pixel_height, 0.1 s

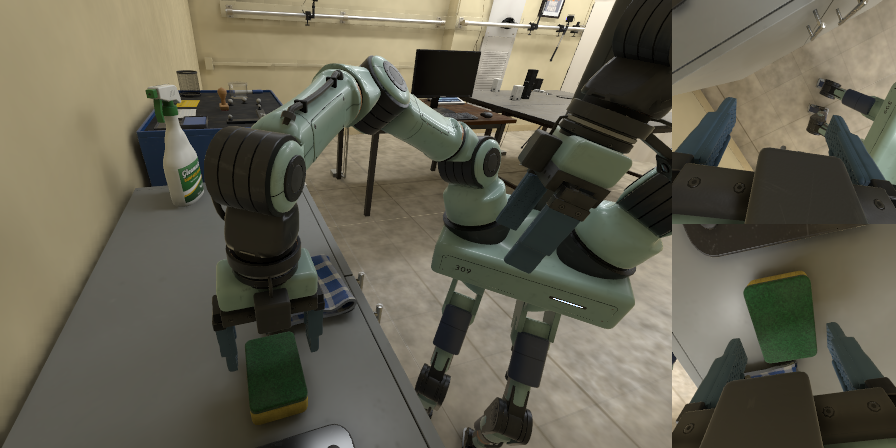R -61 325 242, 0 100 0, -95 0 -30, 84. L 225 200 310, -26 97 3, 35 7 94, 94. Camera 382, 2 53 85, 100 -4 0

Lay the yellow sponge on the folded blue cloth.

R275366029500500500500 L515235183
